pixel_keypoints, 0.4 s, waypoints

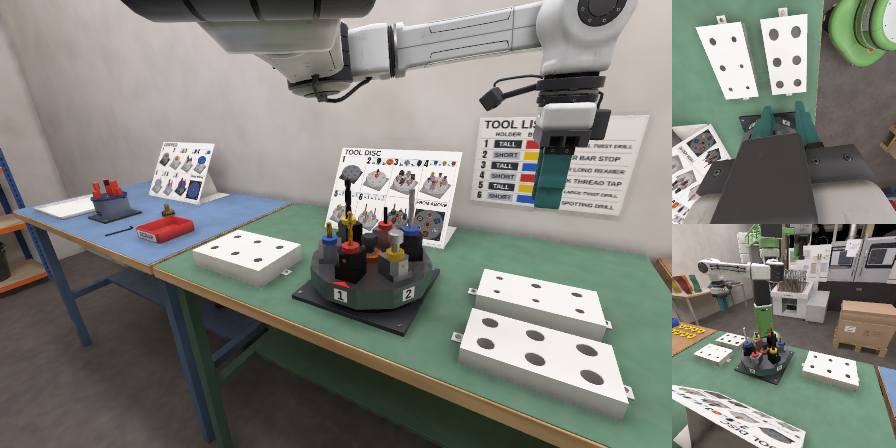R 299 -41 440, 4 93 36, -44 34 -83, 31. Base. Camera 415, -4 -93 -36

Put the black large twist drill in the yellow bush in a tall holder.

done
